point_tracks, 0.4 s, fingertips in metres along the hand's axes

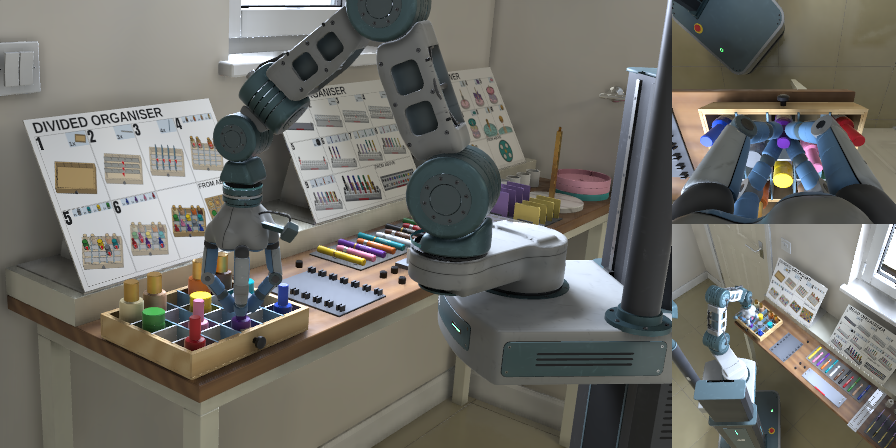R -147 120 1356, -5 96 28, -99 -1 -12, 11, tips 0 -16 157, 16 0 157, 0 15 157, -15 0 157. Base. Camera 589, 5 -96 -29
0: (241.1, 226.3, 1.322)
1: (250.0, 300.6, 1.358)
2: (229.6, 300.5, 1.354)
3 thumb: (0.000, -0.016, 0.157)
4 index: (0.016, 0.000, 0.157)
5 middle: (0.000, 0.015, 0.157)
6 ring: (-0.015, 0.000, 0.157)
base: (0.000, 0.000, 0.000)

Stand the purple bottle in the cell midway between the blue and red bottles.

0: (241.5, 230.5, 1.324)
1: (246.4, 304.5, 1.359)
2: (233.5, 304.4, 1.357)
3 thumb: (0.000, -0.015, 0.157)
4 index: (0.015, 0.000, 0.157)
6 ring: (-0.016, 0.000, 0.157)
